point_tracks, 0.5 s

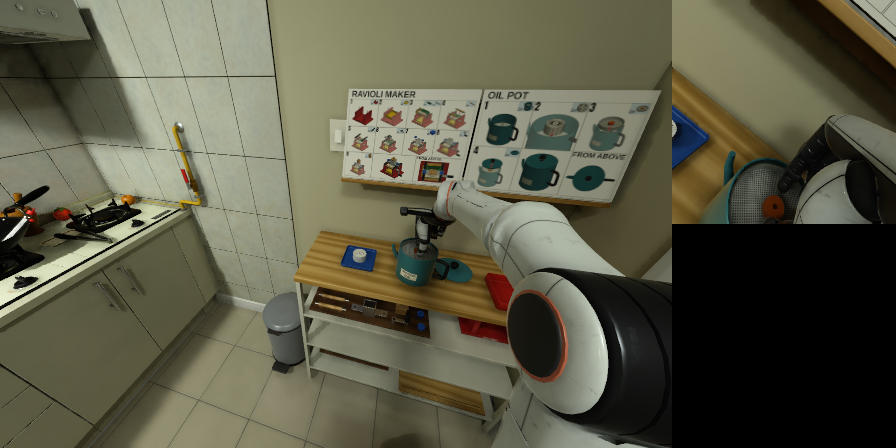R 294 78 790, 1 83 56, 19 -55 81, 18, tips 21 38 176, 22 93 178, 9 61 105, -14 57 93, -30 55 84. Camera 1419, 0 -85 -53
0: (425.7, 216.2, 0.722)
1: (418.9, 248.5, 0.774)
2: (417.7, 241.7, 0.805)
3: (0.021, 0.038, 0.176)
4: (0.022, 0.093, 0.178)
5: (0.009, 0.061, 0.105)
6: (-0.014, 0.057, 0.093)
7: (-0.030, 0.055, 0.084)

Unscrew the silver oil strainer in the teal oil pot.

0: (425.3, 218.4, 0.727)
1: (418.5, 249.7, 0.781)
2: (417.5, 244.1, 0.806)
3: (0.021, 0.043, 0.177)
4: (0.021, 0.087, 0.178)
5: (0.009, 0.061, 0.106)
6: (-0.014, 0.057, 0.094)
7: (-0.030, 0.056, 0.084)
